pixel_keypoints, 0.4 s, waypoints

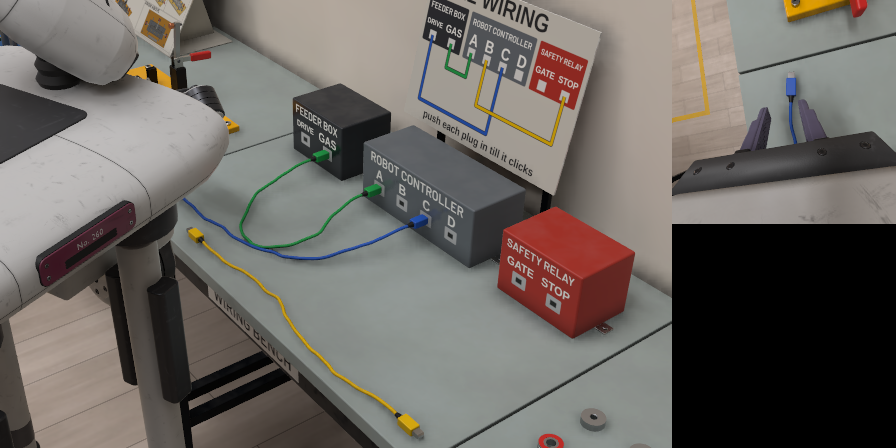R -316 -110 1989, -34 45 83, 81 -32 50, 40. Base. Camera 1049, 0 -84 -54

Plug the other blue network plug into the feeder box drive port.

R354374503327427502354413502 B500500500
